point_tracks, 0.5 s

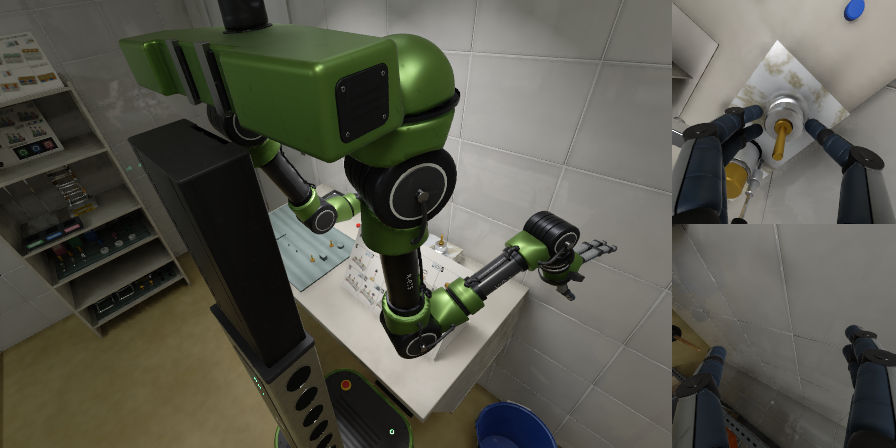R 611 117 782, 88 16 45, 33 -88 -34, 126, tips 0 -75 146, 12 74 147, -12 74 147. L 254 -12 1326, 10 84 54, 22 -54 81, 46, tips 0 32 145, 12 -31 147, -12 -31 146. Base. Camera 939, -12 -78 -61
0: (558.3, 266.2, 0.728)
1: (569.1, 295.2, 0.807)
2: (604.7, 245.1, 0.757)
3: (0.000, -0.075, 0.146)
4: (0.012, 0.074, 0.147)
5: (-0.012, 0.074, 0.147)
10: (396.6, 194.2, 1.262)
11: (397.0, 215.8, 1.353)
12: (396.0, 224.4, 1.299)
13: (0.000, 0.032, 0.145)
14: (0.012, -0.031, 0.147)
15: (-0.012, -0.031, 0.146)
base: (0.000, 0.000, 0.000)

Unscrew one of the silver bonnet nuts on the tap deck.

0: (558.4, 266.2, 0.728)
1: (569.1, 295.2, 0.807)
2: (604.7, 245.1, 0.757)
10: (397.4, 194.2, 1.260)
11: (399.6, 215.7, 1.350)
12: (393.1, 223.8, 1.305)
15: (-0.012, -0.030, 0.146)
